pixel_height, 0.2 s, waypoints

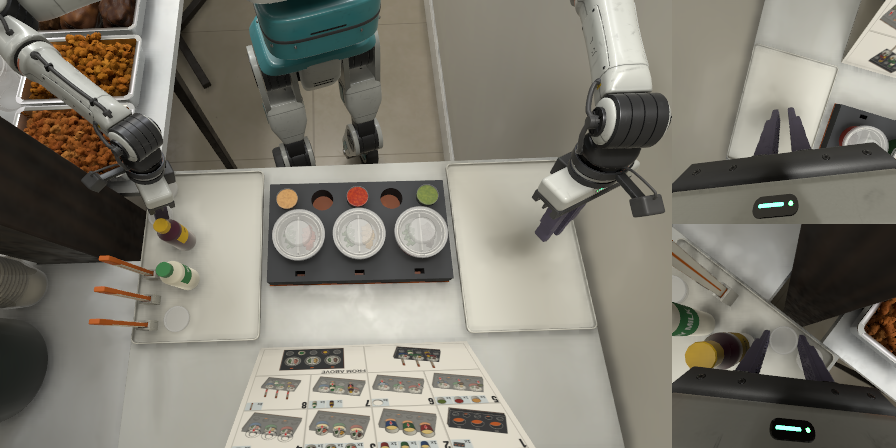R -406 771 265, -29 94 -18, -52 0 85, 52. L 366 640 185, 11 97 -23, -90 0 -44, 16. Camera 807, -2 96 30, 100 2 0

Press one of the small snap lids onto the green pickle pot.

R148206078500500500495 L549228167
